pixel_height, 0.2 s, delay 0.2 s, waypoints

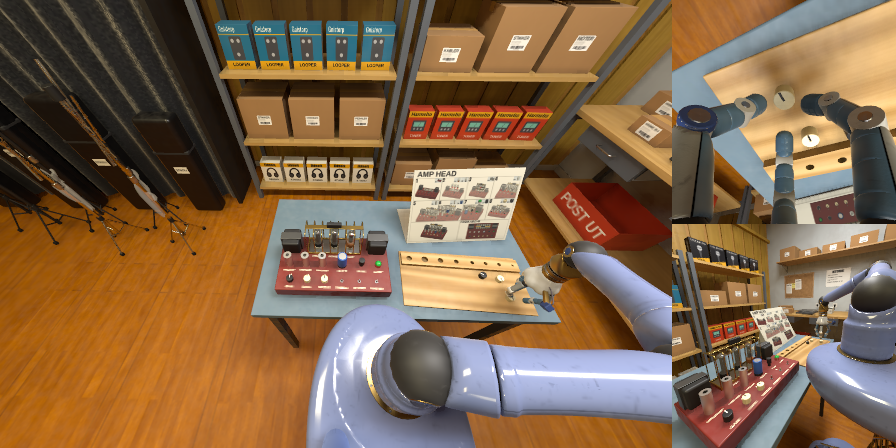R 611 733 277, 0 100 0, -58 0 82, 36, tips 0 -26 147, 22 13 147, -22 13 146. Base. Head 0 52. Camera 795, 0 79 61, 100 0 0

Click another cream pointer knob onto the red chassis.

R512296028500500500501i500500500m499501501 B500501500 E498500
